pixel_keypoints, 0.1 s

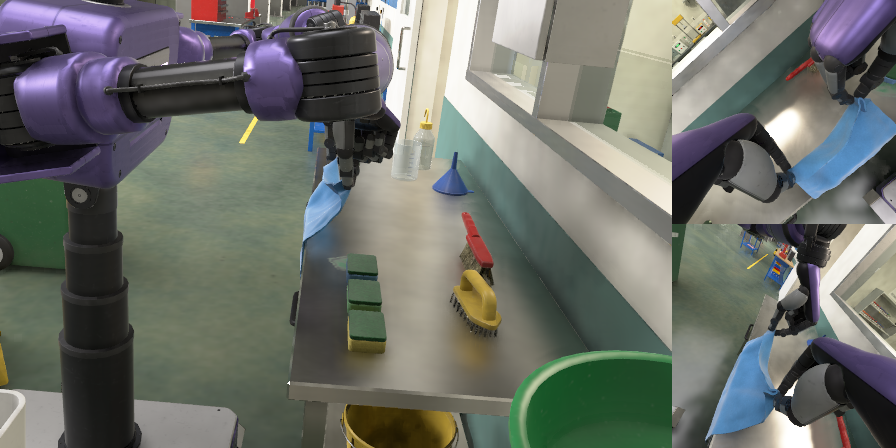R 34 -108 1544, -9 92 38, 33 -33 89, 0, tips 28 74 215, 28 100 219, 12 79 109, -18 75 98, -39 73 88. L 2 -192 1772, -37 86 36, -92 -37 -6, 0, tips 27 -71 216, 28 -98 218, 12 -79 109, -18 -75 98, -39 -73 89. Camera 1462, 9 -93 -36

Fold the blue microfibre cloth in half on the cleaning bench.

R535381506530454507532451507t501514495i503480492m499500501r499500500l501500500 L528352507511410507518414506t501482493i503519493m500500500r500500499l501500500
